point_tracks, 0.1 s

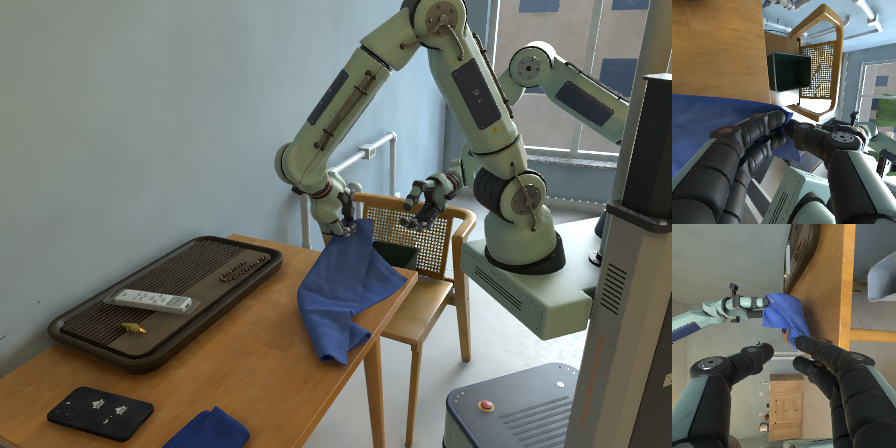R 195 -28 1296, -66 45 -60, 13 86 50, 25, tips 0 -25 176, 15 23 178, -15 23 178. L 26 -6 1192, 34 40 85, 30 -90 31, 0, tips 0 11 177, 15 -8 178, -15 -8 178. Camera 1384, -4 -91 -41
0: (433.7, 193.8, 1.368)
1: (408.7, 204.9, 1.284)
2: (409.5, 219.9, 1.307)
3: (0.000, -0.025, 0.176)
4: (0.015, 0.023, 0.178)
5: (-0.015, 0.023, 0.178)
10: (328.4, 198.5, 1.090)
11: (347.1, 216.8, 1.195)
12: (344.7, 224.2, 1.189)
13: (0.000, 0.011, 0.177)
14: (0.015, -0.008, 0.178)
15: (-0.015, -0.008, 0.178)

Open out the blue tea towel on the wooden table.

0: (434.0, 193.7, 1.368)
1: (408.9, 204.9, 1.285)
2: (409.8, 219.7, 1.307)
10: (322.7, 181.0, 1.059)
11: (340.9, 206.2, 1.161)
12: (338.0, 213.3, 1.153)
13: (0.000, -0.001, 0.172)
14: (0.015, 0.000, 0.175)
15: (-0.015, 0.002, 0.174)
